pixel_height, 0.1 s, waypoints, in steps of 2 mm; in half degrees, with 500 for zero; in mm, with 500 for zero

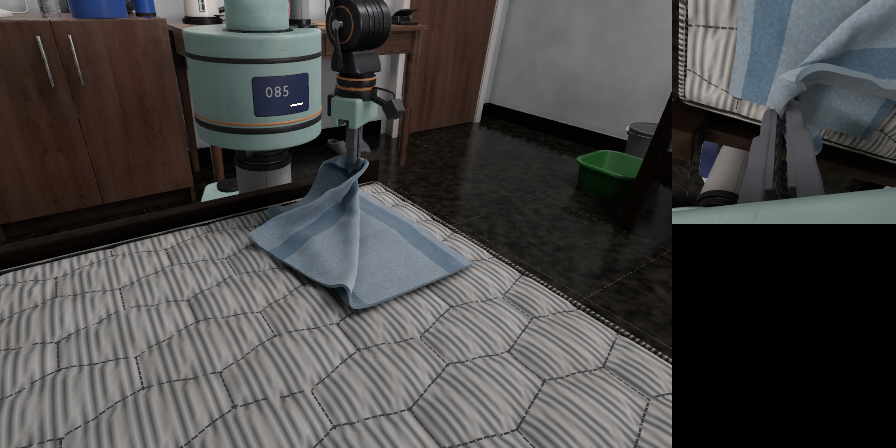R 36 276 685, 0 100 0, -46 0 -89, 4. Camera 914, 1 50 87, 100 -2 0

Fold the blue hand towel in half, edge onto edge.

R352175310500490500496
